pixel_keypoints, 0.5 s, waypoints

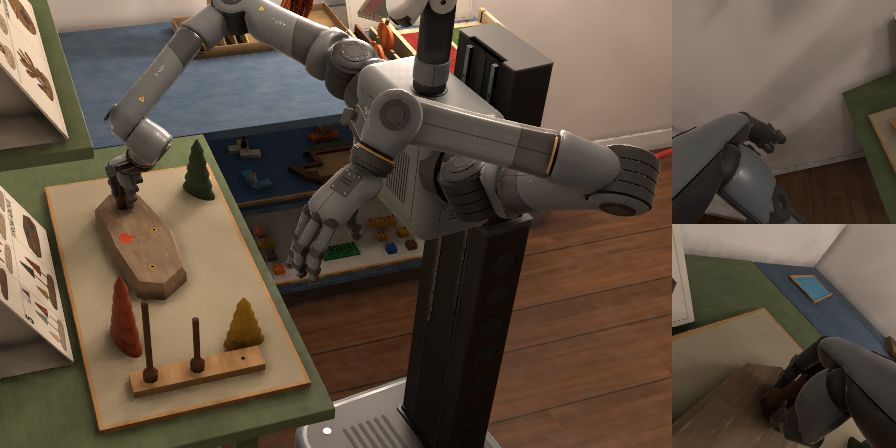R -454 -53 2111, -5 81 59, -59 -50 64, 11, tips 14 31 122, 25 64 125, 6 55 122, -13 41 57. L -13 36 1433, -5 81 59, 72 -38 58, 96, tips 17 13 122, 29 -106 123, 6 -107 125, -18 -107 121. Camera 1297, 5 -80 -59

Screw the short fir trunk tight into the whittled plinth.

R284391500293468499285455501t499498500i500503500m500500499r500499501 L493433500517512500460558500
